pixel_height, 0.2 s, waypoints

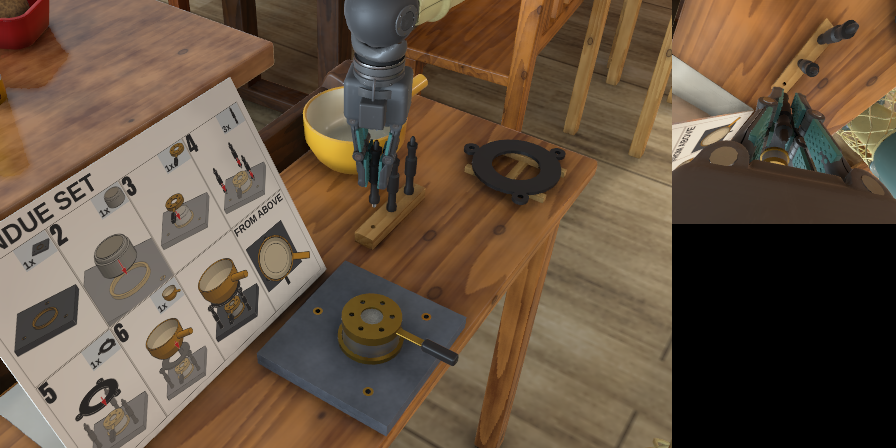R 53 633 832, 0 100 -1, 98 0 -22, 14. Camera 770, 0 66 75, 100 0 0

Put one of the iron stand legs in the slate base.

R374181143501486500486
